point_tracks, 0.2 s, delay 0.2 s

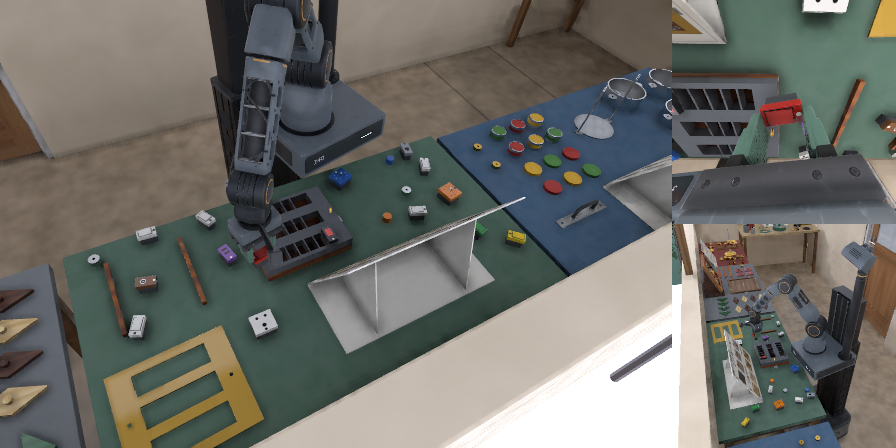R -170 51 972, -7 63 78, -77 46 -44, 44. Base. Camera 919, 6 -62 -78
0: (252.8, 210.8, 0.879)
1: (269.0, 239.5, 0.987)
2: (244.2, 253.8, 0.958)
base: (0.000, 0.000, 0.000)

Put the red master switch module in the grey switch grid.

0: (290.6, 195.6, 0.909)
1: (293.0, 222.0, 1.020)
2: (289.2, 241.5, 0.985)
